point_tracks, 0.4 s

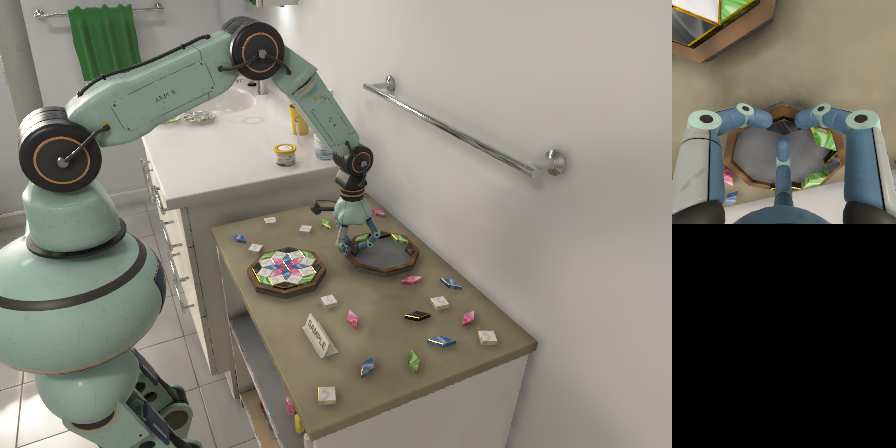R 41 62 1287, 1 86 50, 51 -44 74, 30, tips 0 -23 132, 20 11 132, -22 11 133. Base. Camera 732, -1 -86 -51
0: (351.4, 205.9, 1.227)
1: (346.1, 251.9, 1.269)
2: (355.7, 242.6, 1.306)
3: (0.000, -0.023, 0.132)
4: (0.020, 0.011, 0.132)
5: (-0.022, 0.011, 0.133)
base: (0.000, 0.000, 0.000)

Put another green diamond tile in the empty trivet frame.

0: (344.5, 193.4, 1.249)
1: (340.2, 239.4, 1.288)
2: (348.5, 229.7, 1.330)
3: (0.000, -0.024, 0.132)
4: (0.021, 0.011, 0.133)
5: (-0.022, 0.012, 0.133)
